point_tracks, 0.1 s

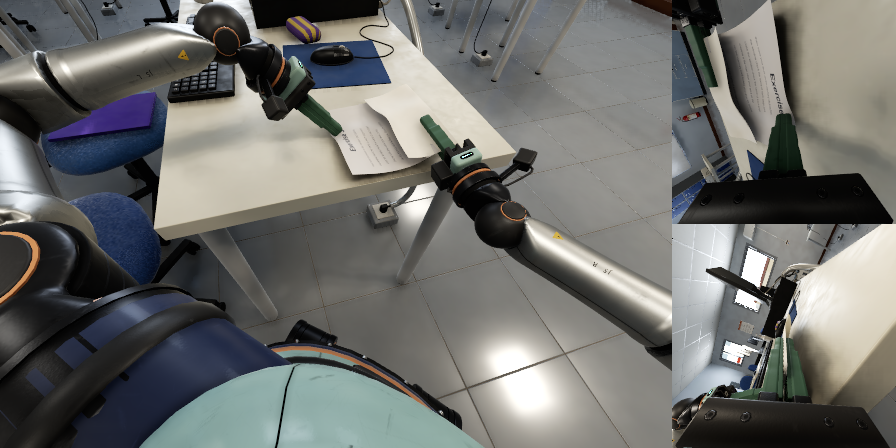R 167 -182 496, -27 -80 53, 28 46 84, 2. L -3 -184 519, 63 27 73, -73 53 44, 0. Camera 1084, 0 -56 -83
0: (460.2, 168.9, 0.432)
1: (426.1, 118.9, 0.487)
2: (426.1, 128.1, 0.505)
10: (285.4, 87.0, 0.432)
11: (329.5, 130.5, 0.523)
12: (337.1, 123.4, 0.515)

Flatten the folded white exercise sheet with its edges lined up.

0: (460.2, 168.9, 0.432)
1: (426.0, 119.3, 0.488)
2: (426.0, 127.8, 0.504)
10: (285.7, 88.3, 0.433)
11: (329.5, 131.5, 0.525)
12: (337.2, 124.3, 0.516)
